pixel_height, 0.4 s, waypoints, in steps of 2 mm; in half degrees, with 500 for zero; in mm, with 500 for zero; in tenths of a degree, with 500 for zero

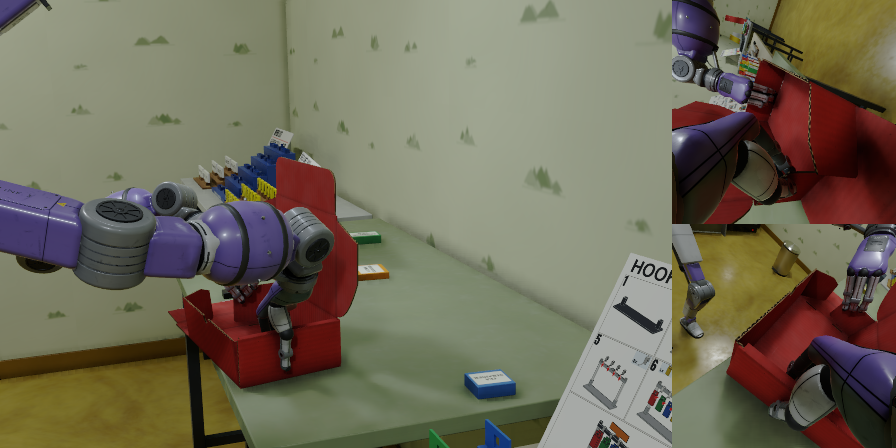R -98 477 1195, 12 98 -16, -52 20 83, 3, tips 18 33 124, 21 52 124, 4 51 123, -13 49 121. L -191 442 1444, 51 84 19, -35 0 94, 4, tips 14 -34 125, 21 -52 126, 4 -53 124, -14 -53 122. Base. Camera 1305, -1 21 98, 100 3 0

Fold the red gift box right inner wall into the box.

R283372405498501501497t501534484i498482491m500493496r501496499 L230265466497498505525t500509500i500484500m500487501r501486499 B500500500
